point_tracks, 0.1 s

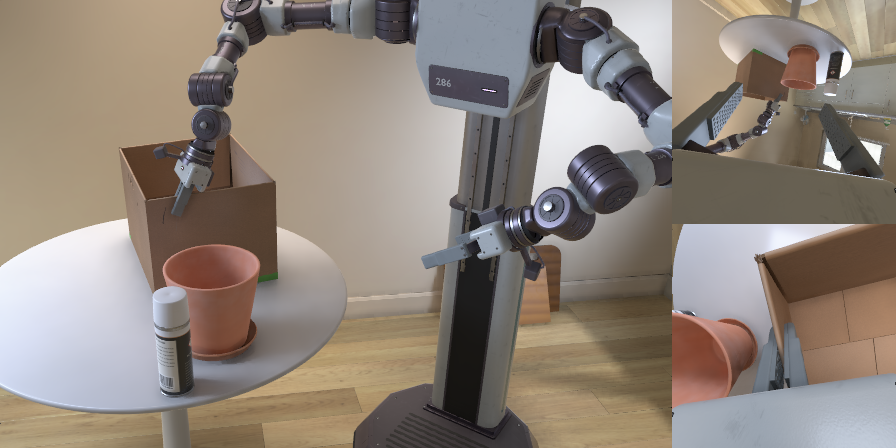R -367 -18 1641, -41 88 23, -41 -40 82, 4. L 194 46 1256, -68 27 68, -62 28 -73, 104. Camera 905, 3 -91 -42
0: (192.7, 167.4, 1.614)
1: (174.3, 217.0, 1.631)
2: (171.9, 212.8, 1.651)
10: (504.6, 231.5, 1.174)
11: (427.6, 260.8, 1.210)
12: (464.1, 238.8, 1.301)

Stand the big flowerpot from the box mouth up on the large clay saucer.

0: (173.8, 168.2, 1.604)
1: (154.9, 217.4, 1.624)
2: (153.6, 213.8, 1.642)
10: (504.3, 231.8, 1.174)
11: (427.4, 261.2, 1.211)
12: (463.9, 239.1, 1.301)
